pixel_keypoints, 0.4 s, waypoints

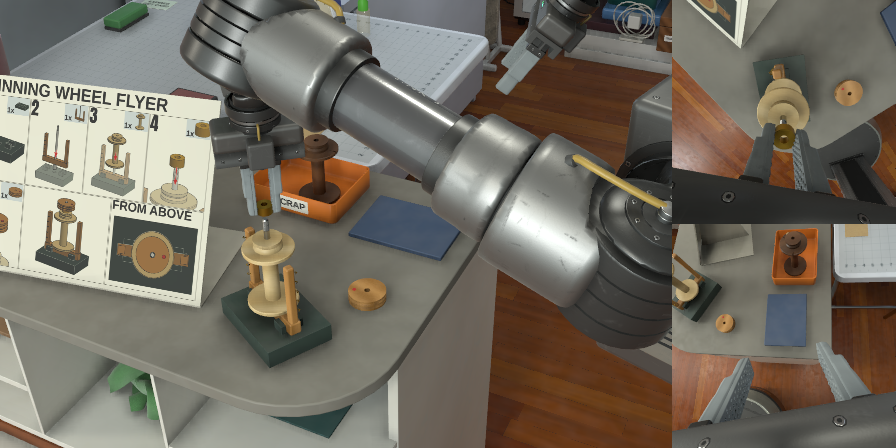R 244 -214 1334, -50 62 61, 24 -57 78, 66. L -93 -28 1227, 4 81 58, 98 -15 13, 20. Camera 898, -4 -81 -58

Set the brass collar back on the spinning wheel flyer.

R725176499 L419352503435470502419474504
